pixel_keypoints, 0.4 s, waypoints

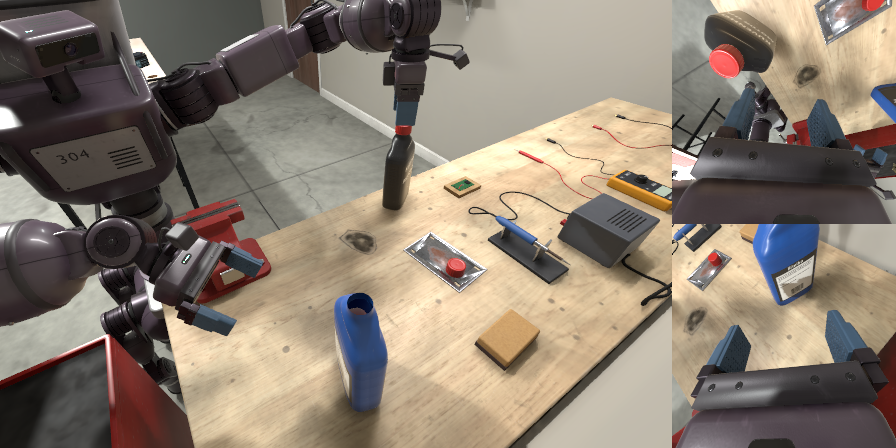R -144 104 480, 87 46 20, -18 66 -73, 94. L 142 -234 672, 3 75 66, -8 66 -74, 66. Camera 563, -3 -75 -66

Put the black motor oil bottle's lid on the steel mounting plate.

R325550499 L576243620564338615574317598
